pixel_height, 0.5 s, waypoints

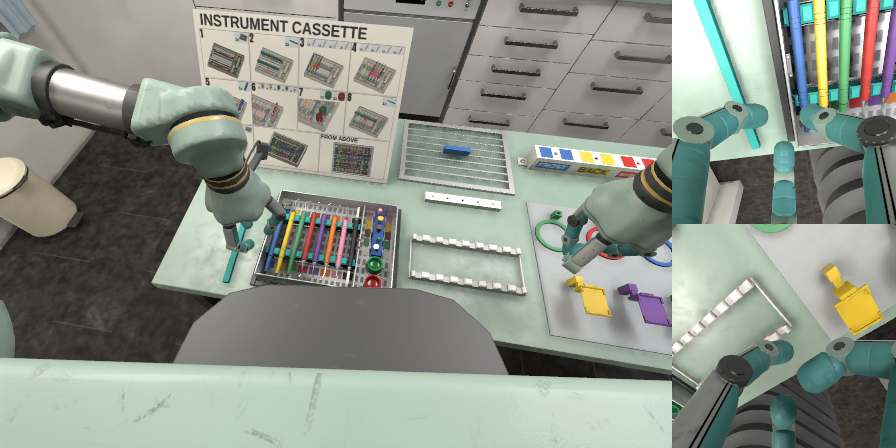R 366 430 209, 0 100 0, 21 0 -98, 10, tips 0 0 147, 17 10 108, -17 9 108. L -146 477 270, 0 100 0, 98 -1 20, 30, tips 0 23 147, 20 -11 146, -20 -11 146. Base. Head 2 59. Camera 554, 0 86 51, 100 0 0

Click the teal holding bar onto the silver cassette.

R572250125500500500501t500501500i500499500m500500500 L230227050500533500499t500500500i500500500m500500500 B500500500 E499499
